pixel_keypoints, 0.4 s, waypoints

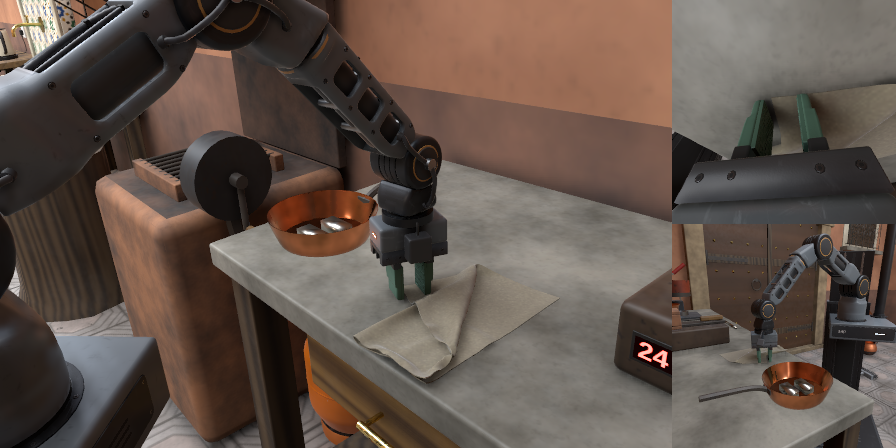R 105 86 862, 8 91 40, 97 -17 20, 29. Camera 452, -8 -91 -41

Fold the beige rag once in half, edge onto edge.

R572471502562591503587583500
